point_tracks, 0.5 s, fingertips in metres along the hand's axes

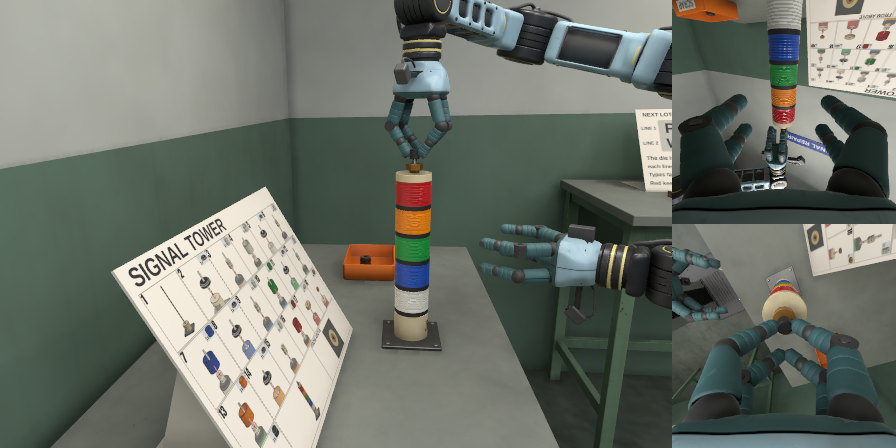R 135 -124 770, 2 97 25, -87 -11 48, 10, tips 18 -12 131, 19 14 131, -19 7 128, -19 -5 128. L 245 36 709, -81 -13 57, -58 22 -78, 76, tips 19 46 131, 19 -46 131, -19 -46 131, -19 46 131. Base. Camera 407, -2 -97 -25
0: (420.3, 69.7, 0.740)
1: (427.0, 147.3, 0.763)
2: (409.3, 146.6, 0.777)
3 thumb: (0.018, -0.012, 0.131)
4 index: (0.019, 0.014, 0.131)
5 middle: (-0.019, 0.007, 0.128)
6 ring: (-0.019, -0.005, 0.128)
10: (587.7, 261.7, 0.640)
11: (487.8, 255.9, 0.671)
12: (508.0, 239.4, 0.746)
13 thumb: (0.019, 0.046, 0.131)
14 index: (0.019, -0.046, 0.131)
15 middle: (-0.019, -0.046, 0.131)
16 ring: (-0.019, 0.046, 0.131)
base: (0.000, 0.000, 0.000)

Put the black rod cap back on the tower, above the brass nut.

0: (420.4, 74.2, 0.742)
1: (424.1, 151.4, 0.767)
2: (412.3, 150.9, 0.777)
3 thumb: (0.019, 0.023, 0.105)
4 index: (0.020, -0.035, 0.084)
5 middle: (-0.019, -0.033, 0.089)
6 ring: (-0.019, 0.035, 0.088)
10: (587.8, 261.9, 0.640)
11: (487.8, 256.0, 0.671)
12: (508.1, 239.4, 0.746)
13 thumb: (0.019, 0.047, 0.131)
